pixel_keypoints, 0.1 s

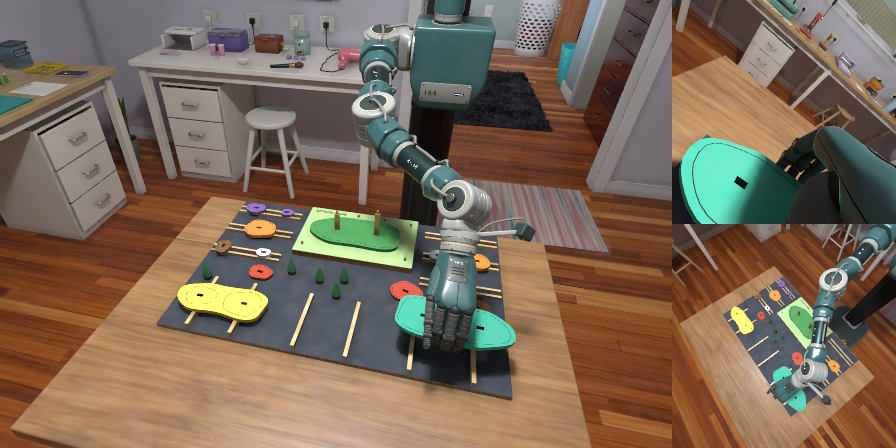R 201 187 726, -3 86 50, -24 48 -84, 81, tips 17 -23 117, 22 73 127, 3 71 127, -14 72 123, -29 111 97. Camera 667, 0 -80 -60

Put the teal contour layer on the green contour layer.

R625564500613624492615675509t497505502i500496499m500492498r500497499l500500500
